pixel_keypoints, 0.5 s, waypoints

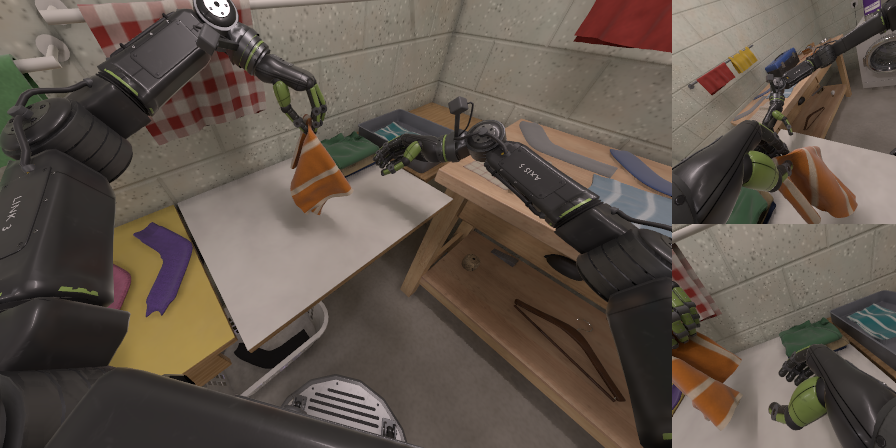R 118 -152 579, -81 50 32, -18 -73 66, 40, tips 15 20 124, 21 74 125, 4 74 125, -12 74 122, -27 76 109. L -62 -203 481, 21 75 63, -98 14 15, 0, tips 17 -46 121, 20 -61 125, 4 -60 124, -12 -64 121, -27 -59 110. Base. Head 12 48. Camera 495, 0 -67 -74

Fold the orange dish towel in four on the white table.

R588366500t500500500m500500500r500499500l500500500 L451255501t501489495i499512496m500504498r500500500l500500500 B500500500
